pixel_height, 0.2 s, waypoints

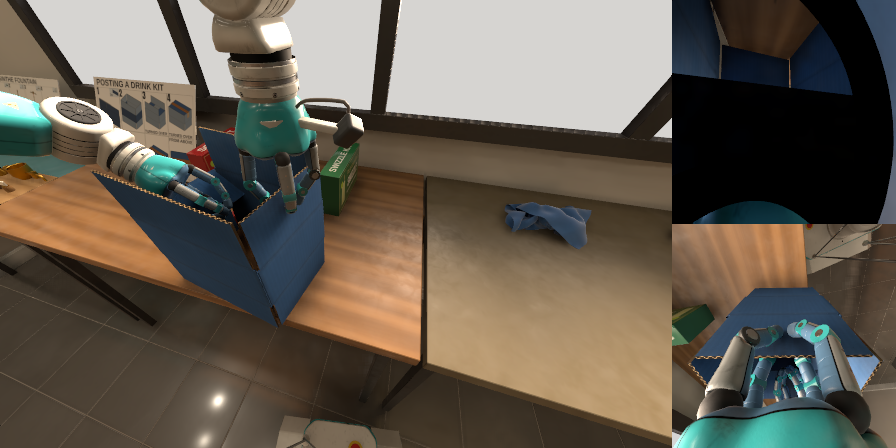R -65 187 245, 0 100 0, -96 0 -29, 14, tips 0 -11 124, 14 0 124, 0 16 124, -12 0 124. L -210 267 316, 77 64 -5, -41 54 74, 8, tips 0 11 123, 11 0 123, 0 -11 123, -11 0 123. Base. Head 6 44. Camera 435, 0 69 72, 100 0 0

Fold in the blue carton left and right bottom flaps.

R287197248500500500489t500502499i494500499m500492499r503500499 L221209167500500500502t500501499i500500501m500500500r500500500 B499500500
